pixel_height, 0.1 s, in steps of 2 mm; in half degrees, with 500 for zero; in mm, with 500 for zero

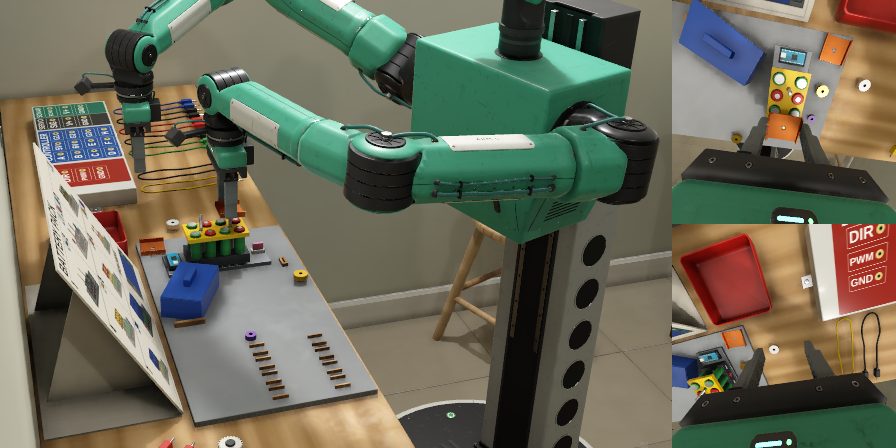R -346 781 1735, 0 100 0, -24 0 97, 58. L -165 793 1580, 0 100 1, -31 -1 95, 47. Camera 1767, 1 46 89, 100 -3 0

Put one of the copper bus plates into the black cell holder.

L226204486500500500496
